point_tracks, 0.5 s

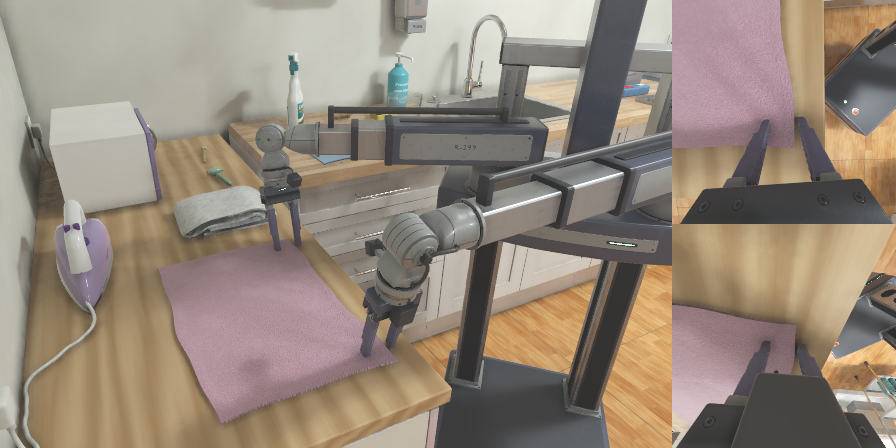R -111 43 1155, 12 96 24, 88 -22 42, 40. L 72 203 851, -13 76 64, 88 -22 43, 40. Camera 1472, 0 -89 -47
0: (278.7, 190.6, 1.125)
1: (274.4, 244.9, 1.142)
2: (298.5, 238.8, 1.167)
10: (392.0, 296.3, 0.773)
11: (392.5, 337.8, 0.863)
12: (362.7, 349.1, 0.838)

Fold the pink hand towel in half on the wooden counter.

0: (274.6, 191.7, 1.121)
1: (278.7, 244.0, 1.146)
2: (286.8, 241.9, 1.155)
10: (386.0, 297.6, 0.770)
11: (377.8, 343.1, 0.851)
12: (367.7, 346.9, 0.843)
